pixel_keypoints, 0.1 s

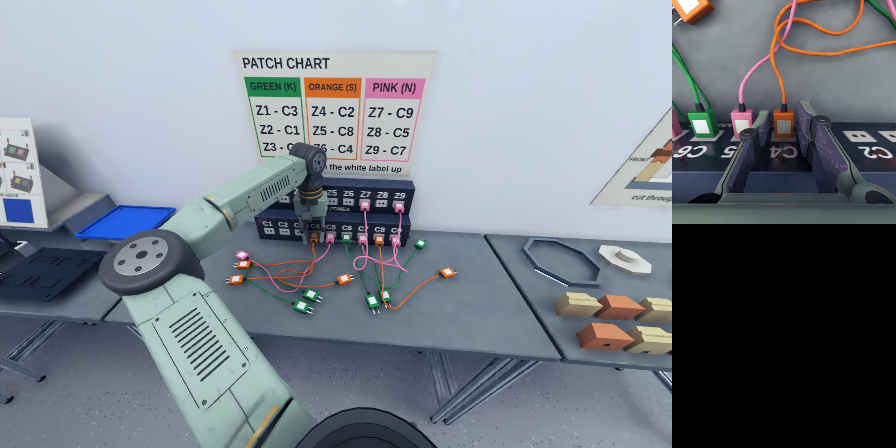R -68 36 690, 0 78 62, -100 -5 6, 36. Base. Camera 1359, 0 -78 -62

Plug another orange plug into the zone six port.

R475465493486515495468514492
